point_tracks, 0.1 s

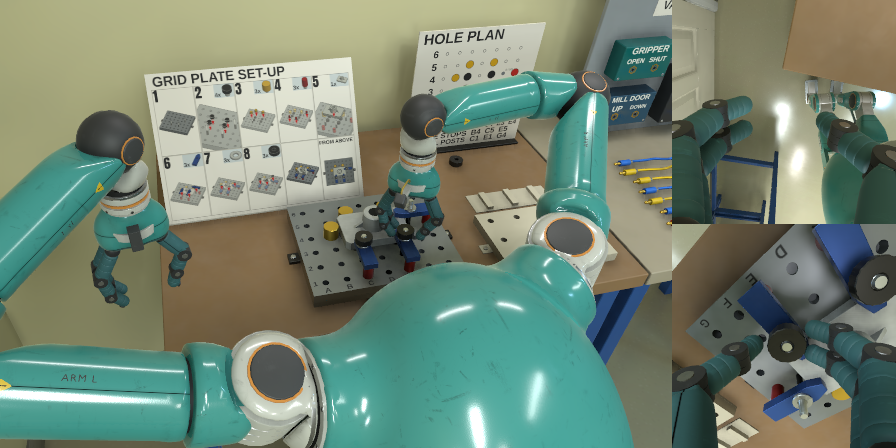R 130 9 1065, -3 76 65, -93 -26 26, 35, tips 0 -26 146, 12 26 147, -12 25 147. L -264 85 810, -4 76 65, 92 -24 33, 54, tips 0 36 145, 12 -34 146, -12 -35 146. Base. Camera 787, 3 -76 -65
0: (413.7, 175.1, 0.987)
1: (420.4, 232.0, 1.058)
2: (391.8, 224.2, 1.072)
3: (0.000, -0.026, 0.146)
4: (0.012, 0.026, 0.147)
5: (-0.012, 0.025, 0.147)
10: (129.5, 218.3, 0.732)
11: (172.8, 276.7, 0.822)
12: (118.9, 291.0, 0.798)
13: (0.000, 0.036, 0.145)
14: (0.012, -0.034, 0.146)
15: (-0.012, -0.035, 0.146)
base: (0.000, 0.000, 0.000)

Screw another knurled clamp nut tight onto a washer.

0: (413.3, 174.8, 0.987)
1: (419.7, 231.7, 1.058)
2: (392.0, 224.1, 1.072)
3: (0.000, -0.024, 0.146)
4: (0.012, 0.023, 0.147)
5: (-0.012, 0.023, 0.147)
10: (129.3, 218.5, 0.732)
11: (172.7, 276.9, 0.822)
12: (118.7, 291.2, 0.798)
13: (0.000, 0.037, 0.145)
15: (-0.012, -0.036, 0.146)
